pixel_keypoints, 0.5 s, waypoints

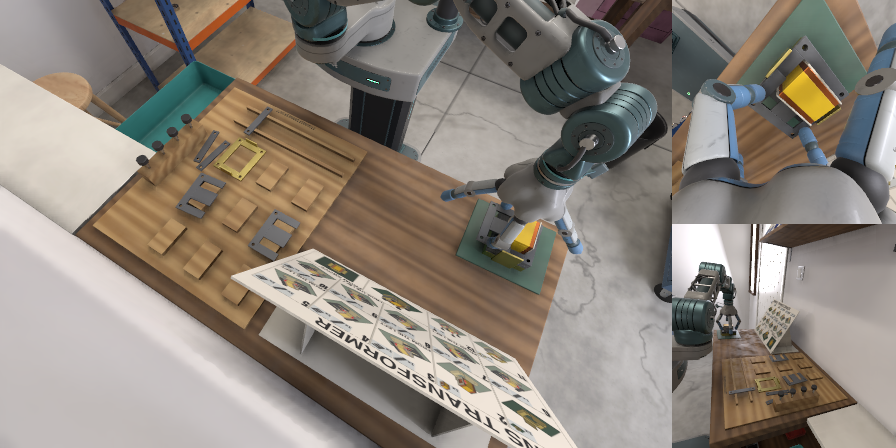R 316 -4 609, -1 44 90, -48 79 -38, 72, tips 0 -46 157, 127 0 136, 0 45 158, -112 0 148. Base. Camera 617, 1 -42 -91

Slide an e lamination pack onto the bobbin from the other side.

R704450501673476496662523506t500532489i500500500m500450474r500500500 B500500500
